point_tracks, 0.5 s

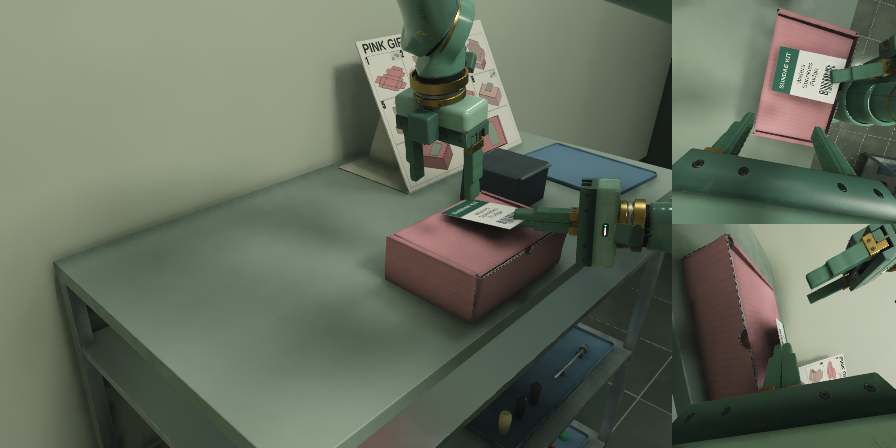R 263 -9 842, -91 -7 41, -9 -93 -36, 0. L 144 -59 805, 14 81 57, 70 33 -64, 80. Base. Camera 1290, 1 -89 -45
0: (616.1, 223.0, 0.792)
1: (521.8, 223.4, 0.845)
2: (522.2, 210.1, 0.838)
10: (438.7, 95.9, 0.736)
11: (473.9, 189.9, 0.773)
12: (413.6, 168.9, 0.836)
base: (0.000, 0.000, 0.000)

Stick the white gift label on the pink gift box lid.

0: (615.7, 223.8, 0.793)
1: (521.6, 224.2, 0.847)
2: (521.9, 210.8, 0.839)
10: (446.2, 95.2, 0.760)
11: (467.1, 183.1, 0.807)
12: (430.2, 170.4, 0.847)
